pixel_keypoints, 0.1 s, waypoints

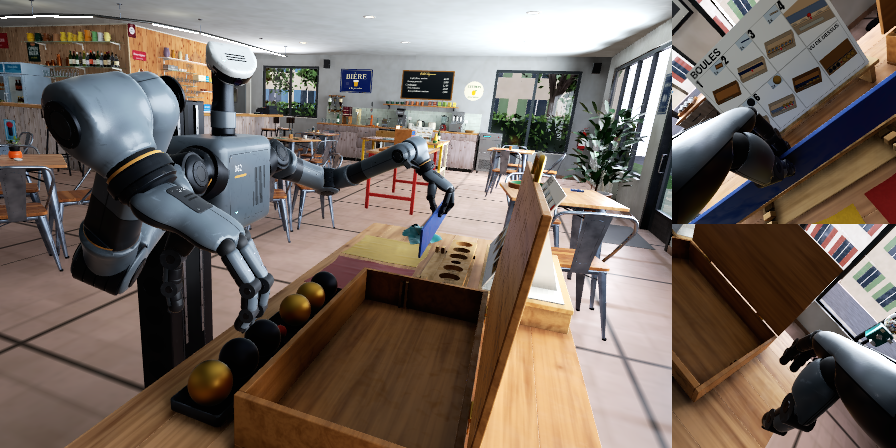R -134 86 464, -5 96 26, 99 7 -10, 69, tips 16 4 124, 27 89 125, 6 90 124, -16 90 121. L 331 -39 1376, -5 96 26, -92 -15 37, 0, tips 16 -38 124, 24 -54 125, 6 -54 124, -13 -53 121. Base. Camera 495, 6 -96 -26

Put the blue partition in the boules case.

R373454500340611500415621500t500500500i500500500m500500500r500500500 L602429463594485464600486464t506461479i498524488m500508495r501507497
